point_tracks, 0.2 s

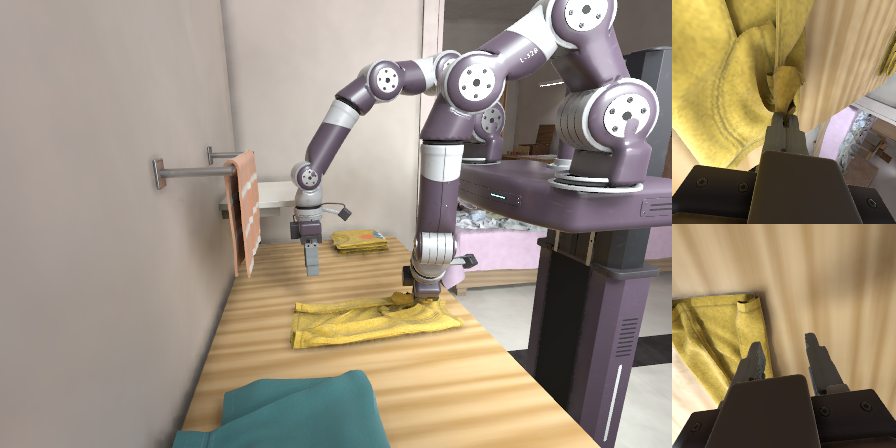R -60 105 887, 4 96 27, -15 -26 95, 48. L 193 161 833, 7 54 84, 2 -84 54, 5. Base. Camera 1212, -3 -96 -26
0: (308.0, 218.4, 0.855)
1: (312.0, 270.6, 0.855)
2: (309.5, 260.5, 0.919)
10: (425.3, 270.0, 0.733)
11: (417.5, 287.4, 0.840)
12: (418.6, 297.4, 0.827)
base: (0.000, 0.000, 0.000)

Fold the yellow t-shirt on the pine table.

10: (422.0, 271.7, 0.732)
11: (414.6, 288.8, 0.840)
12: (415.6, 298.9, 0.826)
